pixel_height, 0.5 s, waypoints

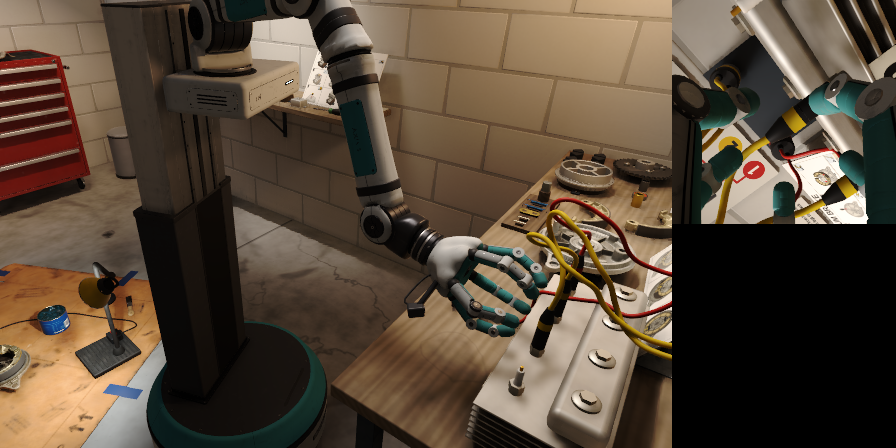R 279 417 527, 74 22 -63, 65 1 76, 76, tips 0 -40 147, 39 -13 147, 30 41 147, -28 38 147, -38 -13 146. Base. Camera 586, 1 48 88, 100 -2 0

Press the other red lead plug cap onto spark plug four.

R492276172534505541493t500500500i499501500m496495500r504494500l501500500
